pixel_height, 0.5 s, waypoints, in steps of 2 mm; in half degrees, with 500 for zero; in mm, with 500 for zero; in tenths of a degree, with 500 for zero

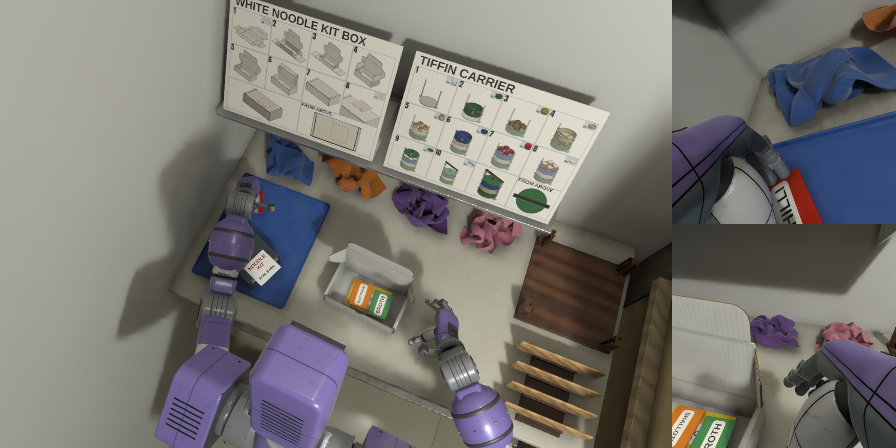R 212 1372 308, -45 86 23, 46 0 89, 96, tips 15 -10 124, 21 103 125, 4 104 125, -12 104 122. L -255 1509 719, -1 100 1, 6 1 -100, 56, tips 15 -12 125, 21 -82 126, 4 -85 126, -13 -79 122. Base. Camera 2332, 0 92 39, 100 1 0

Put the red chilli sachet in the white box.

R421321480t500501500i500500500m500500500r500500500 L253189457507508499485t501486499i500506499m500506499r500500500 B500500500
